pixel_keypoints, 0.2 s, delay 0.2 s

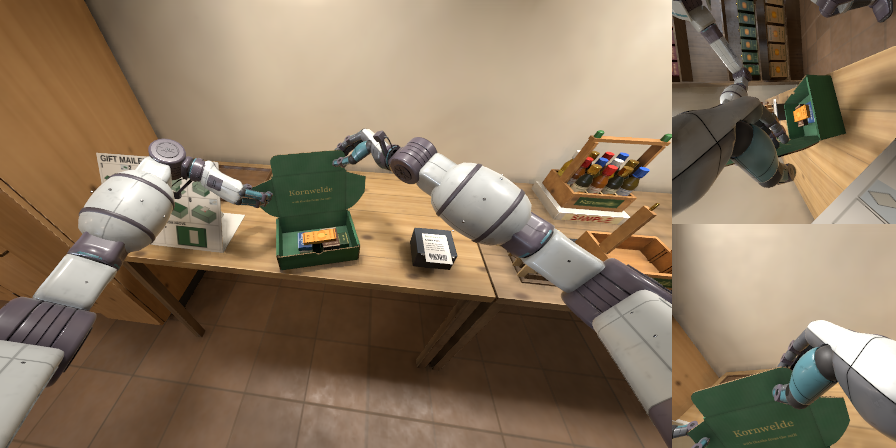R 11 -206 758, -80 22 56, 16 -82 55, 24, tips 22 34 153, 30 77 155, 6 78 155. L -245 -94 793, 54 0 84, -74 -48 48, 40, tips 21 -28 153, 30 -88 155, 6 -88 155. Base. Head -6 45. Camera 1455, 0 -71 -71

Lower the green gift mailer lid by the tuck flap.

R539382493504409501503397478t499508500i500490500m500490500 L388448501416448503429462498t500500500 B500500500
